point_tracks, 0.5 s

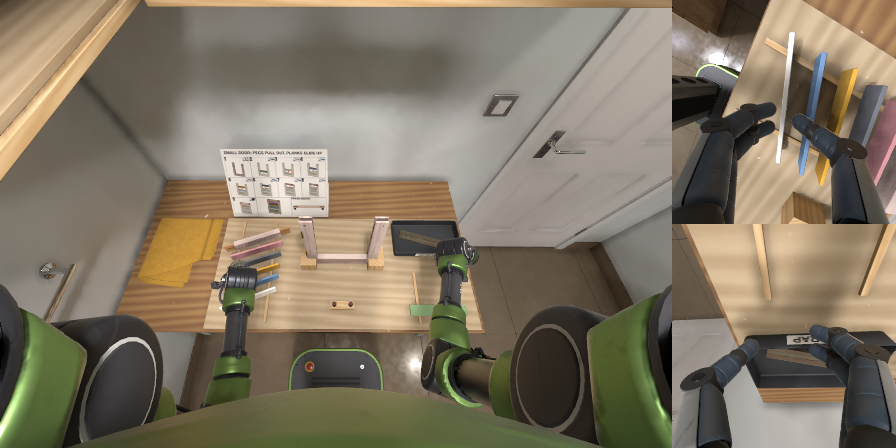R 420 136 1004, 3 27 96, -100 4 2, 56, tips 0 -37 145, 12 36 146, -12 36 146. L -316 232 931, -16 61 78, -39 -77 51, 17, tips 0 17 145, 12 -17 146, -12 -17 147. Base. Head 0 60. Camera 1042, 0 -49 -87
0: (462.3, 254.7, 0.889)
1: (459.0, 259.4, 1.004)
2: (438.4, 260.2, 1.005)
3: (0.000, -0.037, 0.145)
4: (0.012, 0.036, 0.146)
5: (-0.012, 0.036, 0.146)
10: (239.0, 274.5, 0.838)
11: (241.8, 285.8, 0.941)
12: (244.1, 295.4, 0.922)
13: (0.000, 0.017, 0.145)
14: (0.012, -0.017, 0.146)
15: (-0.012, -0.017, 0.147)
base: (0.000, 0.000, 0.000)
head: (0.000, 1.052)

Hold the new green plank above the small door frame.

0: (470.8, 274.3, 0.857)
1: (463.2, 282.8, 0.969)
2: (445.3, 269.2, 0.979)
3: (0.000, -0.038, 0.145)
14: (0.012, -0.016, 0.146)
head: (0.001, 1.052)
